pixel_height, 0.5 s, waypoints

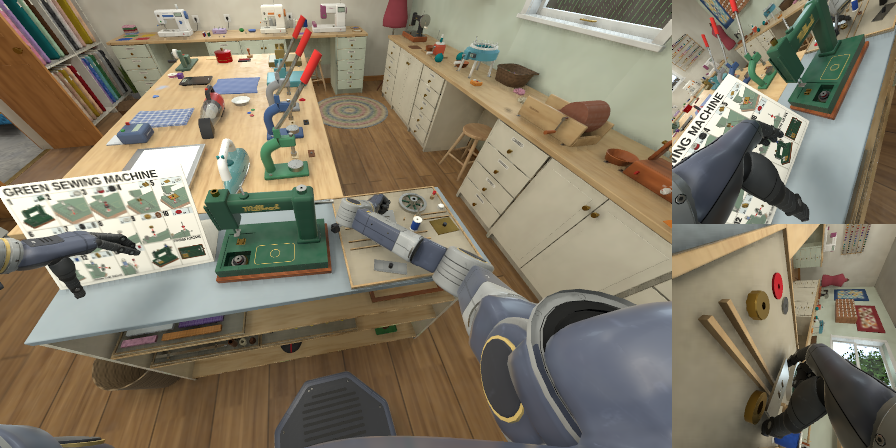R 180 602 536, 74 67 1, -2 0 100, 59, tips 15 -4 124, 15 97 125, 6 43 74, -10 40 66, -21 39 59. L -508 449 242, 0 100 0, -45 0 -89, 96, tips 15 12 123, 21 -106 124, 4 -106 125, -13 -107 122, -28 -104 102. Base. Head -11 50. Camera 624, 0 76 64, 100 0 0

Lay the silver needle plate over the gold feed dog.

R384217020501500500499t500500500i500500500m500500500r500500500l500500500 L107269174 B500500500
